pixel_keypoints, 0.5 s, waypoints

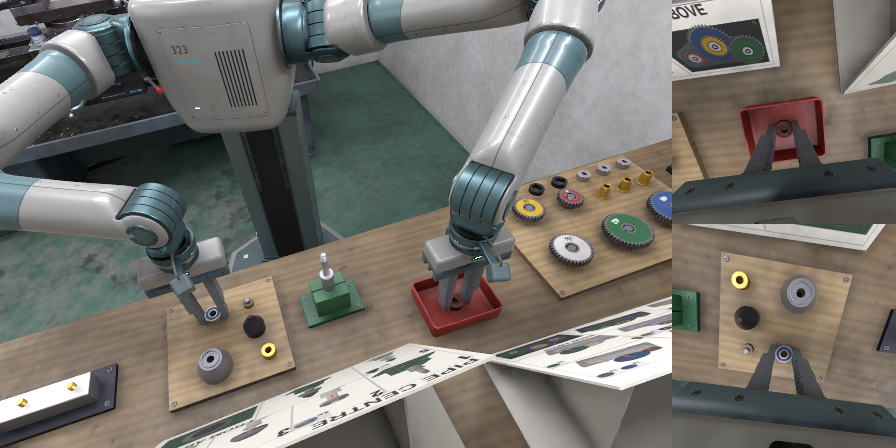R -229 165 720, 8 68 73, -94 29 -16, 30. L 216 137 705, 8 68 73, -95 26 -14, 30. Base. Camera 644, -8 -68 -73

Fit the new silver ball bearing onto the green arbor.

R342544438373605442361610449 L628551504607616504627607503 B500500500
